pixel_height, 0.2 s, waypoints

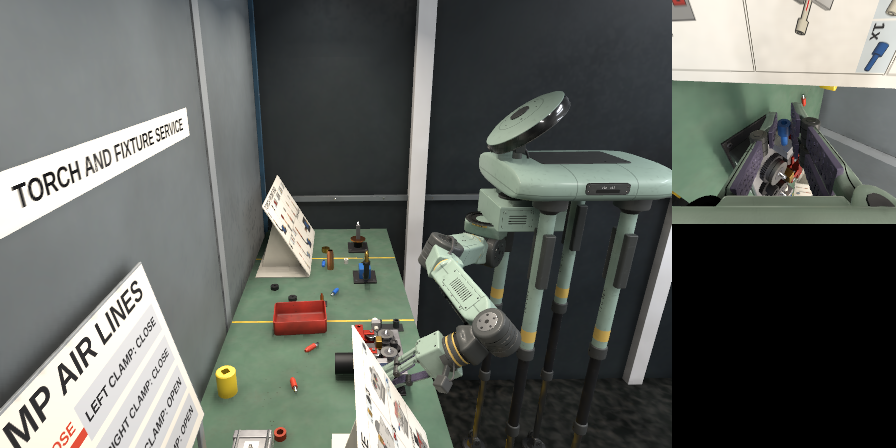R 107 635 758, -77 61 21, -62 -79 2, 17. Base. Camera 730, 0 35 94, 100 1 0

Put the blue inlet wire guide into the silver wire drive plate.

R389378095500499500492 B500500500
